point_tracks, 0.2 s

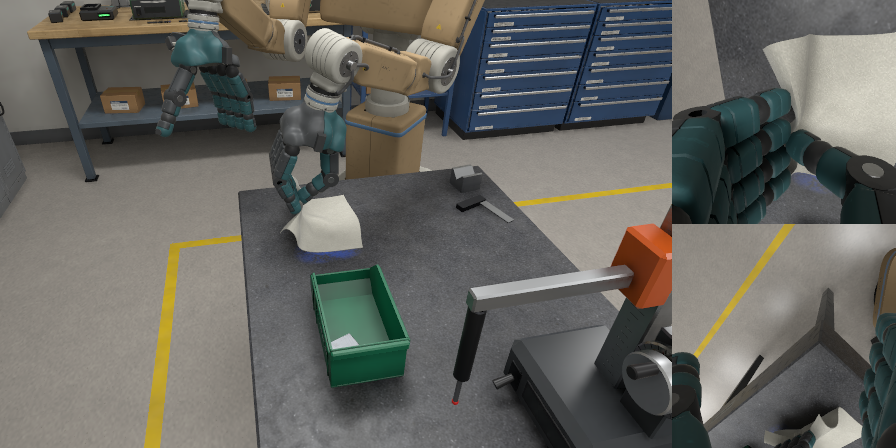R -279 -219 995, -10 92 37, 60 -24 77, 156, tips 0 -96 181, 43 93 184, 14 93 184, -14 93 184, -43 93 184. L -77 -64 919, -28 81 51, 94 13 30, 0, tips 0 16 178, 43 -4 182, 14 -4 182, -14 -4 182, -43 -4 182. Camera 559, 0 -82 -57
0: (202.7, 60.2, 0.951)
1: (166.9, 123.2, 0.927)
2: (234.8, 116.9, 1.062)
3: (0.000, -0.096, 0.181)
4: (0.043, 0.093, 0.184)
5: (0.014, 0.093, 0.184)
6: (-0.014, 0.093, 0.184)
7: (-0.043, 0.093, 0.184)
10: (310.8, 134.5, 0.857)
11: (300.4, 191.1, 0.922)
12: (290.5, 189.5, 0.916)
13: (0.000, 0.016, 0.178)
14: (0.043, -0.004, 0.182)
15: (0.014, -0.004, 0.182)
16: (-0.014, -0.004, 0.182)
17: (-0.043, -0.004, 0.182)

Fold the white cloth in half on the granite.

0: (202.9, 60.2, 0.950)
1: (167.0, 123.1, 0.927)
2: (234.8, 116.9, 1.062)
10: (332.7, 133.8, 0.863)
11: (312.3, 188.6, 0.923)
12: (303.0, 185.8, 0.915)
13: (0.000, -0.004, 0.169)
14: (0.043, 0.003, 0.179)
15: (0.014, 0.003, 0.179)
16: (-0.014, 0.003, 0.179)
17: (-0.043, 0.003, 0.179)
